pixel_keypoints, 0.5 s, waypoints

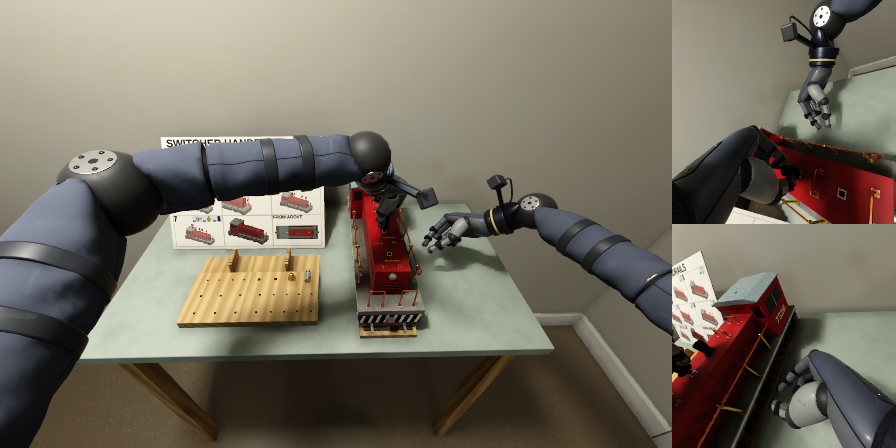R 228 51 684, -74 65 15, -17 -39 90, 4, tips 15 32 125, 16 60 125, 6 43 74, -10 40 66, -21 39 59. L 106 -10 604, -9 68 73, -66 51 -55, 3, tips 15 -34 124, 16 -58 126, 7 -46 63, -10 -42 56, -22 -42 51. Base. Camera 1373, 0 -76 -65

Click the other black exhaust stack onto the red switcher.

R632481500t500500499i500500500m500500499r500500500l500500500 L562427506546497508550491502t501490497i501510496m500500500r500500500l500500500 B500500500
